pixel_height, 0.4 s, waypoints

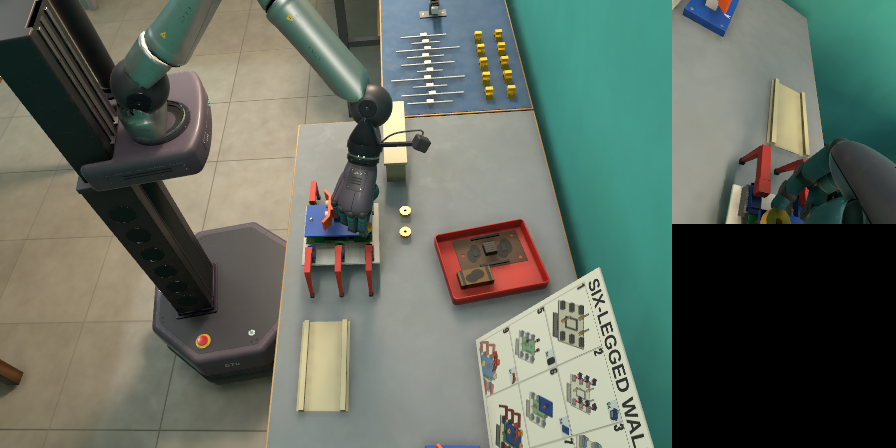R -41 857 600, 0 100 0, -37 0 -93, 7, tips 8 31 124, 19 62 126, 7 44 73, -10 40 64, -22 40 58. Base. Camera 972, -9 81 58, 99 12 0

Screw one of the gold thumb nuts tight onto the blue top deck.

R365224115500500502508t508494500i496505500m500500500r500500499l500500499 B500501500
